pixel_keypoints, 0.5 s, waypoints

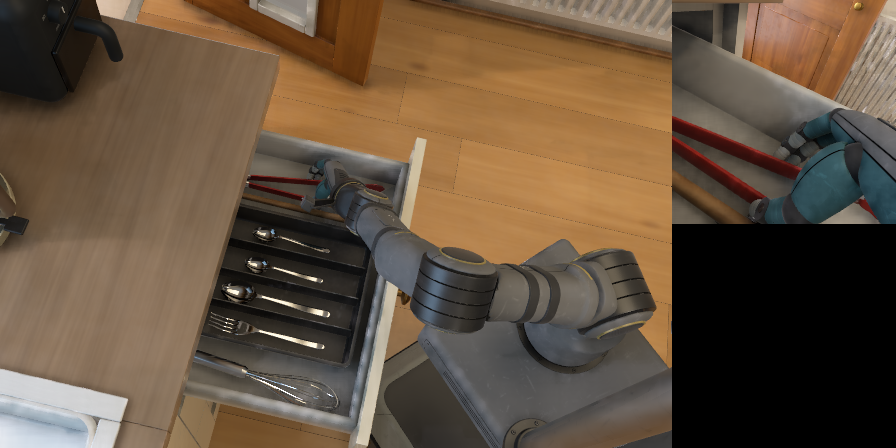R -44 -64 1362, -54 27 80, 15 -90 41, 38, tips 12 13 104, 18 63 105, 4 63 105. Camera 1249, 8 -39 -92

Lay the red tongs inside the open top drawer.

R511412500471475497478416503t500491500i500511501m500514500
